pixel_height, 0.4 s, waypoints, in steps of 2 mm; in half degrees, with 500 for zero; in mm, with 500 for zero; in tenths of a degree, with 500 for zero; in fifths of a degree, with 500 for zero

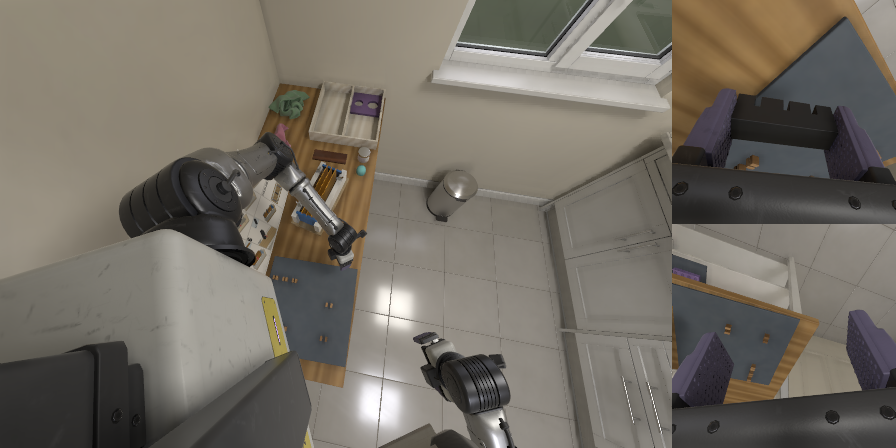R 230 616 -111, 0 100 0, 34 0 -94, 94. L 17 864 192, -3 99 -17, 44 -14 -89, 71. Base. Head 70 69. Camera 1807, 0 93 36, 100 0 0

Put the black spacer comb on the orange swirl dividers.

L337243507500491502490 B500500500
